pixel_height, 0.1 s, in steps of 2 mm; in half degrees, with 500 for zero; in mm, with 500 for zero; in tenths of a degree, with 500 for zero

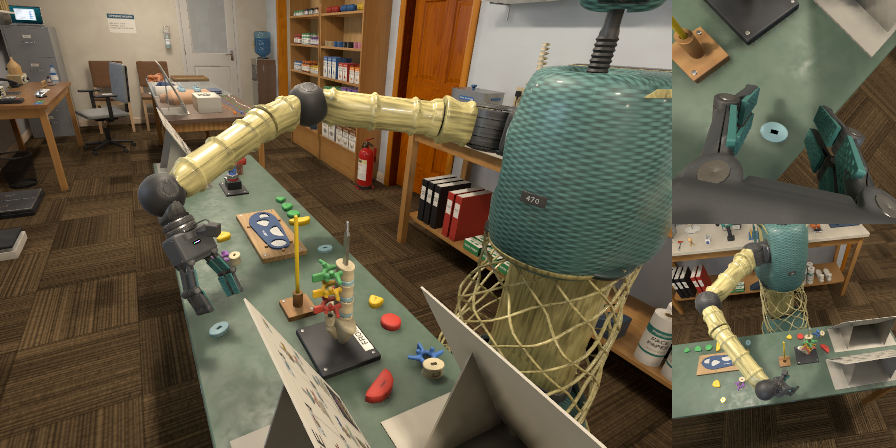R -224 481 638, 48 83 -30, -54 0 -84, 65. Base. Camera 1316, 2 44 90, 100 -3 0

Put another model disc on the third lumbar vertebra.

R218303408500500501500
